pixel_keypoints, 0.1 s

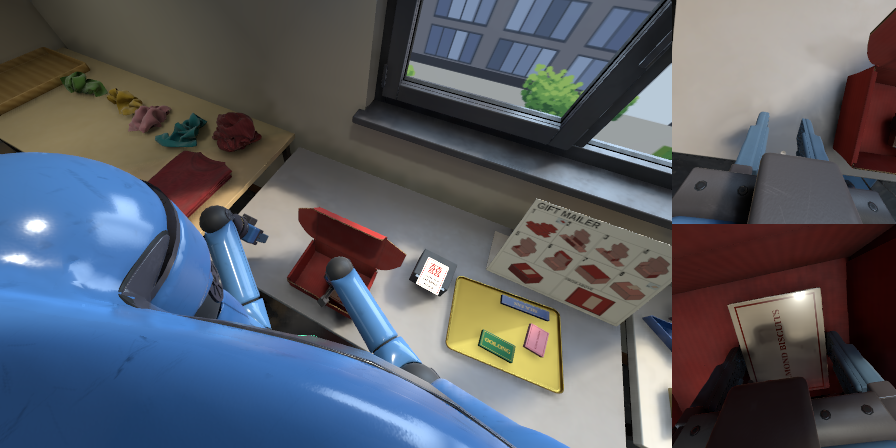R 26 222 898, 7 43 90, 87 41 -26, 94. L -256 39 847, 18 21 96, 88 41 -25, 34. Base. Camera 1661, 0 -53 -85

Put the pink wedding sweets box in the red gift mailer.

R505575468492577472521600472 L403505500 B500500500
